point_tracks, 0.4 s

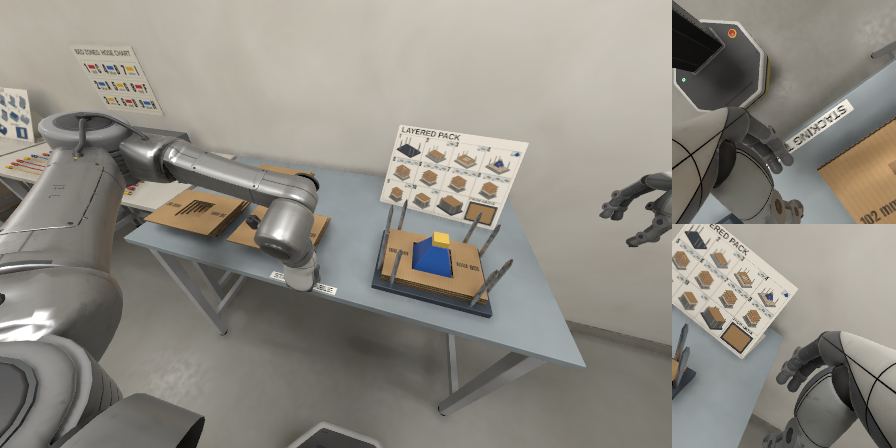R 550 3 428, 1 69 72, 33 -68 65, 56, tips 13 15 134, 26 87 135, 7 87 135, -11 43 71. L -65 95 569, 24 -9 97, 17 -98 -14, 38, tips 14 -23 134, 25 -78 135, 7 -78 135, -11 -44 71. Base. Head 14 41. Camera 550, 0 -75 -66
0: (694.7, 170.7, 0.342)
1: (633.3, 239.2, 0.403)
2: (612.9, 211.7, 0.453)
3: (0.013, 0.015, 0.134)
4: (0.026, 0.087, 0.135)
5: (0.007, 0.087, 0.135)
6: (-0.011, 0.043, 0.071)
10: (288.6, 275.6, 0.453)
11: (311.3, 249.4, 0.565)
12: (307.9, 271.3, 0.573)
13: (0.014, -0.023, 0.134)
14: (0.025, -0.078, 0.135)
15: (0.007, -0.078, 0.135)
16: (-0.011, -0.044, 0.071)
base: (0.000, 0.000, 0.000)
head: (0.250, 0.722)

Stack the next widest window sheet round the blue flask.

0: (694.8, 170.1, 0.341)
1: (633.6, 239.0, 0.403)
2: (613.1, 211.3, 0.453)
4: (0.026, 0.087, 0.136)
5: (0.007, 0.086, 0.135)
6: (-0.011, 0.043, 0.070)
10: (246.0, 262.9, 0.471)
11: (275.9, 240.0, 0.583)
12: (273.0, 261.4, 0.591)
head: (0.248, 0.722)
